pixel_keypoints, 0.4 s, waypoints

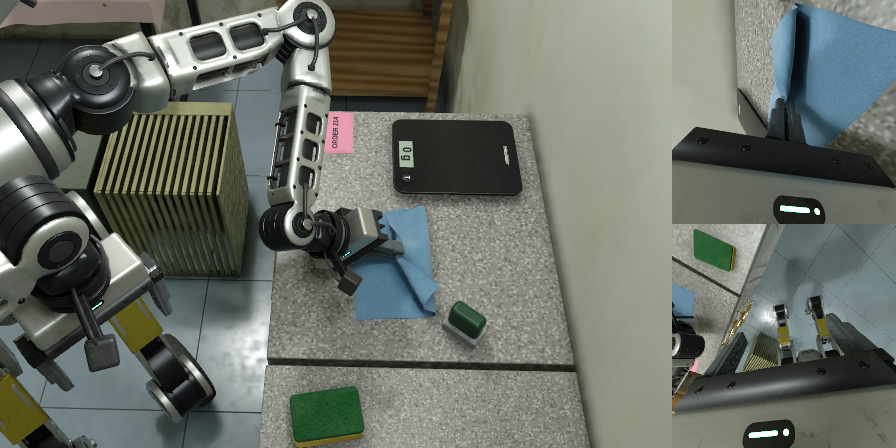R -229 119 680, 0 57 82, -73 57 -39, 110. L 89 40 1024, 74 17 65, -64 45 62, 2. Camera 1707, 0 -57 -82

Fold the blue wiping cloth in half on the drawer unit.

R240585500 L475521498528543500539533497
